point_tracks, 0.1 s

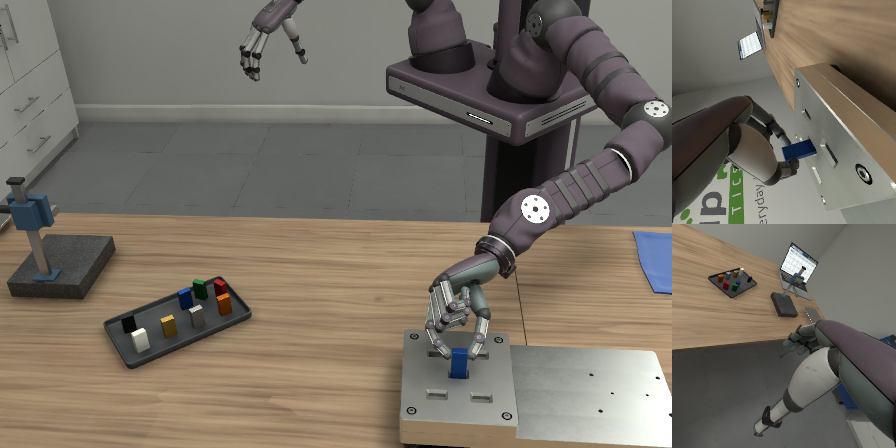R -126 -356 1610, 5 84 54, -78 37 -50, 114, tips 15 -24 137, 21 109 141, 4 109 141, -13 110 136, -28 111 118. L 184 190 1066, -6 89 -44, 99 2 -10, 8, tips 15 -24 139, 15 -58 140, 7 -37 67, -9 -36 58, -23 -35 52. Camera 849, -5 -84 -54
0: (274.2, 12.9, 1.545)
1: (303.1, 58.4, 1.643)
2: (254.3, 73.6, 1.576)
3: (0.015, -0.024, 0.137)
4: (0.021, 0.109, 0.141)
5: (0.004, 0.109, 0.141)
6: (-0.013, 0.110, 0.136)
7: (-0.028, 0.111, 0.118)
10: (456.7, 275.3, 1.119)
11: (467.3, 349.9, 1.065)
12: (448.1, 349.2, 1.067)
13: (0.015, -0.024, 0.139)
14: (0.015, -0.058, 0.140)
15: (0.007, -0.037, 0.067)
16: (-0.009, -0.036, 0.058)
17: (-0.023, -0.035, 0.052)

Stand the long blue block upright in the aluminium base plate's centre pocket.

0: (274.2, 12.9, 1.544)
1: (303.2, 58.5, 1.643)
2: (254.3, 73.7, 1.576)
10: (456.7, 275.5, 1.119)
11: (464.5, 350.0, 1.065)
12: (451.0, 349.5, 1.067)
13: (0.016, -0.028, 0.139)
14: (0.015, -0.055, 0.140)
17: (-0.023, -0.035, 0.053)
